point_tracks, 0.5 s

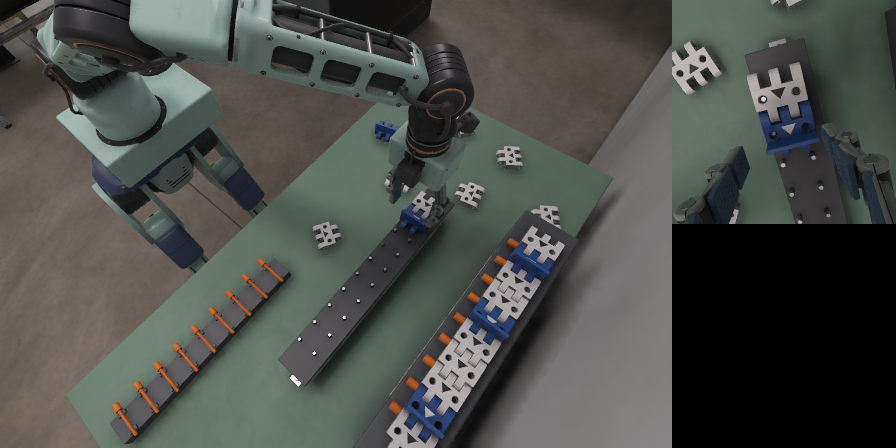R 147 -35 664, 8 47 88, 75 55 -36, 72. Base. Camera 708, -8 -47 -88
0: (421.1, 165.5, 0.558)
1: (392.9, 191.7, 0.681)
2: (433.3, 217.7, 0.647)
base: (0.000, 0.000, 0.000)

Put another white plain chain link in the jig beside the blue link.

0: (405.4, 152.4, 0.564)
1: (380.0, 180.6, 0.687)
2: (419.5, 205.9, 0.653)
